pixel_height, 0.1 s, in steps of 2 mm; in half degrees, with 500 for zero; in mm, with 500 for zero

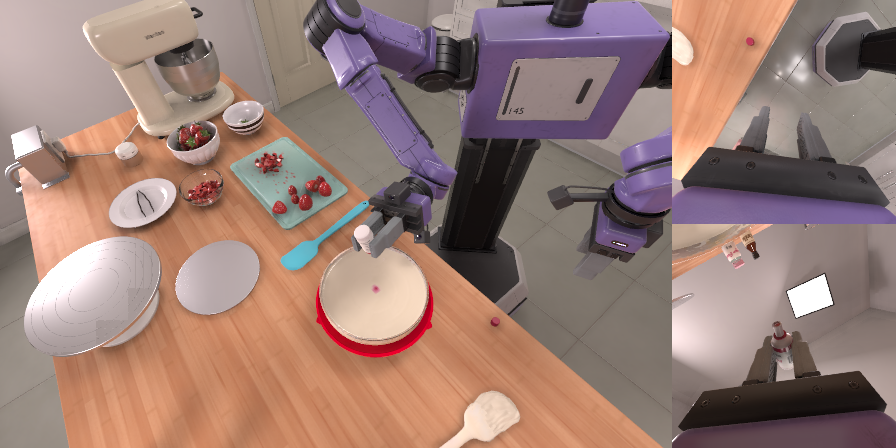R 5 456 323, -62 -11 -78, 77 -25 -58, 25. L 365 528 315, 0 100 0, 48 0 88, 40. Camera 1593, -8 78 62, 100 10 0

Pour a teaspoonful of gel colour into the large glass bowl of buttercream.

R368243569503501508493 L586258533
